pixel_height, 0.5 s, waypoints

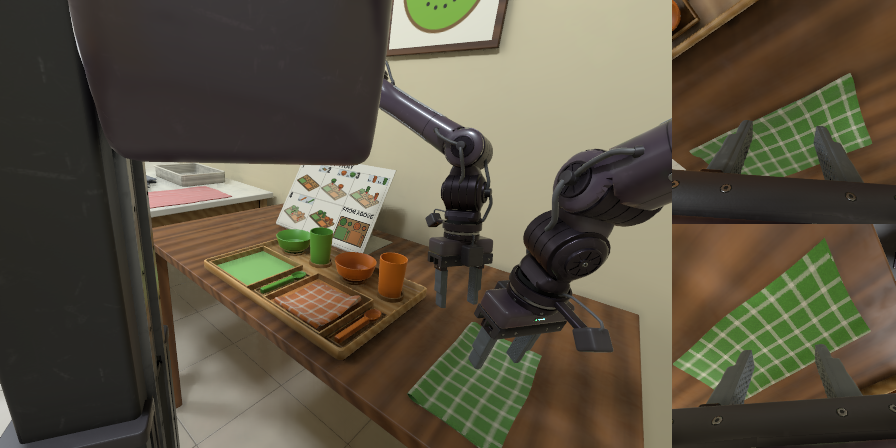R 266 327 402, -6 97 23, -97 0 -25, 60. L 258 319 552, 6 99 -16, 97 -2 25, 60. Base. Camera 415, 2 31 95, 100 -7 0

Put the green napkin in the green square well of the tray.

R519356070500436500500 L459326072492436497500 B500500500
